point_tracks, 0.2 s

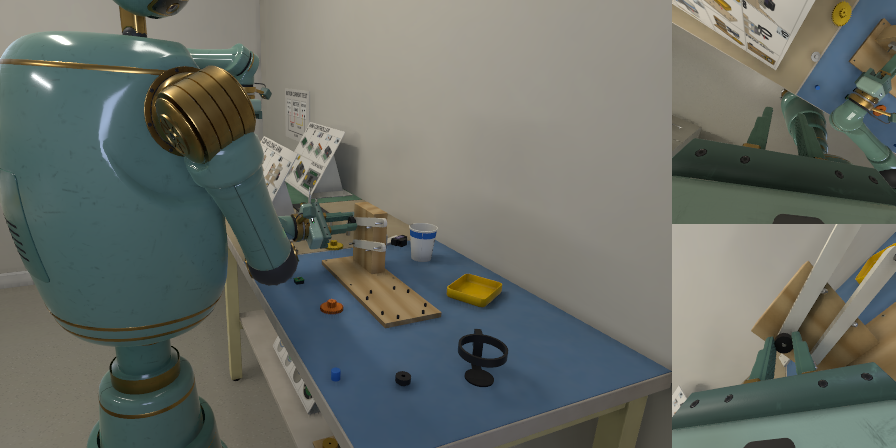R 35 -6 1215, 92 -10 38, 31 79 -54, 23. L -243 -208 1263, -2 95 30, 64 24 -73, 32. Base. Camera 486, 2 -95 -30
0: (304.4, 225.7, 1.170)
1: (346.0, 214.2, 1.227)
2: (351.5, 227.5, 1.204)
10: (241.7, 98.1, 1.227)
11: (248.6, 146.0, 1.244)
12: (238.7, 143.6, 1.282)
base: (0.000, 0.000, 0.000)

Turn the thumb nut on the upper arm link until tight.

0: (303.9, 226.0, 1.169)
1: (346.0, 215.5, 1.224)
2: (350.6, 226.8, 1.204)
10: (241.7, 97.9, 1.226)
11: (248.6, 145.9, 1.243)
12: (238.7, 143.5, 1.281)
base: (0.000, 0.000, -0.001)
